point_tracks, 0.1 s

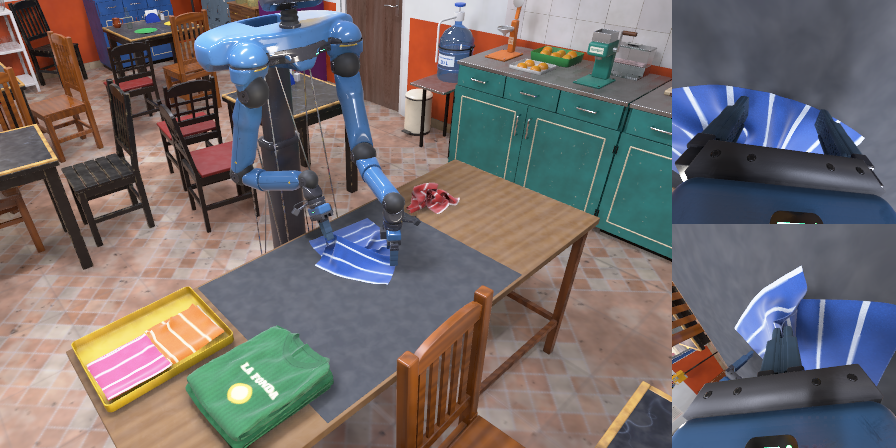R -25 48 1881, 34 93 12, -49 7 87, 3. L 209 112 1889, 4 83 56, 2 56 -83, 94. Base. Camera 1981, -3 -83 -56
0: (317.0, 205.6, 1.867)
1: (329.6, 235.7, 1.871)
2: (326.7, 236.0, 1.891)
10: (391.9, 226.4, 1.822)
11: (392.9, 262.5, 1.841)
12: (389.4, 243.9, 1.936)
base: (0.000, 0.000, 0.000)

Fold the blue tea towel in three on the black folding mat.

0: (317.0, 205.6, 1.867)
1: (329.6, 235.7, 1.871)
2: (326.8, 236.0, 1.890)
10: (391.7, 226.4, 1.822)
11: (391.5, 259.9, 1.854)
12: (390.2, 246.3, 1.923)
